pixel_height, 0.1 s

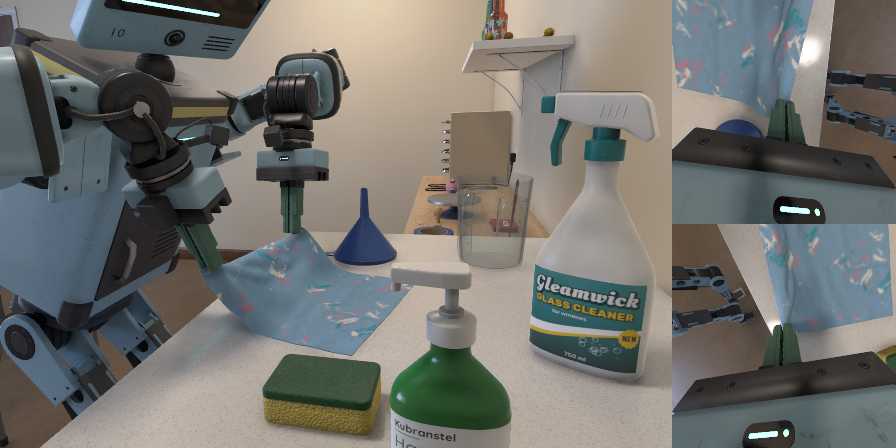R -166 179 558, 22 92 32, 90 -6 -44, 2. L -78 181 732, -4 98 -21, -89 6 45, 1. Camera 261, -1 24 97, 100 3 0

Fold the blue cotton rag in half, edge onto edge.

R209258082500500500501 L292224081500500500499
